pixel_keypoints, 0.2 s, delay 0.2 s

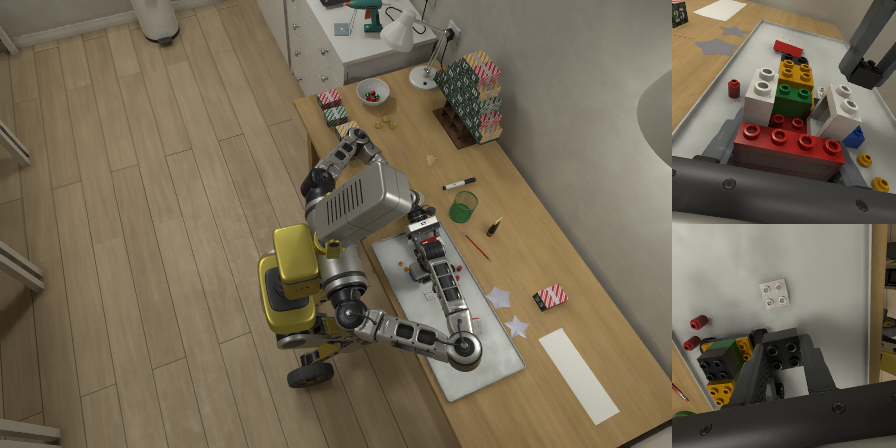R 292 172 1479, 8 44 90, -92 39 -11, 31. L 335 101 1567, 36 92 -14, -92 33 -20, 64. Base. Camera 1454, 2 -48 -88

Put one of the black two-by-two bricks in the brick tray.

R584572529580592525575595526 L582495500586547501605537499 B500500500
